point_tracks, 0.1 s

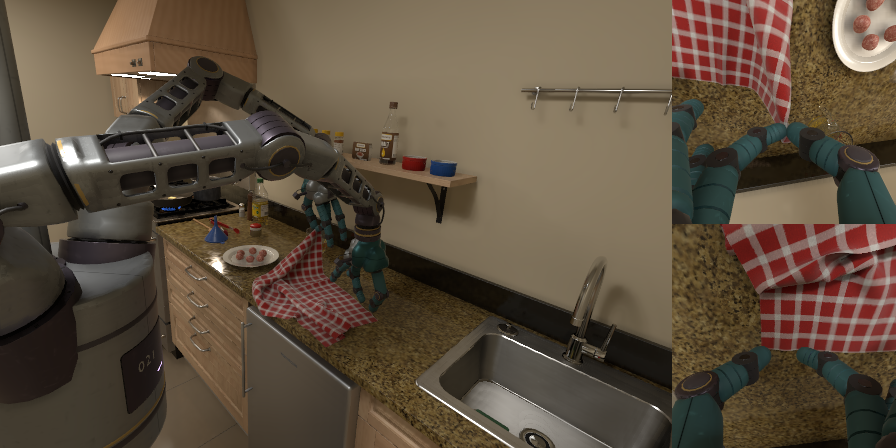R 106 259 1195, 2 93 36, -52 -29 81, 36, tips 0 -34 232, 37 164 206, 0 31 234, -37 165 206. L -80 6 1469, -6 85 53, -68 -43 59, 0, tips 0 18 231, 37 -125 232, 0 -8 234, -37 -124 232. Camera 669, 7 -95 -31
0: (366.4, 267.7, 1.152)
1: (371.1, 302.9, 1.172)
2: (361.4, 295.2, 1.218)
3: (0.000, -0.034, 0.232)
4: (0.037, 0.164, 0.206)
5: (0.000, 0.031, 0.234)
6: (-0.037, 0.165, 0.206)
10: (317.0, 199.2, 1.405)
11: (314.4, 223.5, 1.475)
12: (317.5, 225.5, 1.463)
13: (0.000, 0.018, 0.231)
14: (0.037, -0.125, 0.232)
15: (0.000, -0.008, 0.234)
16: (-0.037, -0.124, 0.232)

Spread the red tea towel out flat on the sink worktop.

0: (365.7, 274.4, 1.161)
1: (370.4, 309.3, 1.181)
2: (360.7, 301.3, 1.226)
3: (0.000, -0.034, 0.231)
6: (-0.037, 0.164, 0.206)
10: (317.0, 199.2, 1.405)
11: (314.4, 223.4, 1.475)
12: (317.5, 225.5, 1.463)
13: (0.000, 0.010, 0.227)
14: (0.037, -0.125, 0.231)
15: (0.000, 0.007, 0.227)
16: (-0.037, -0.125, 0.231)
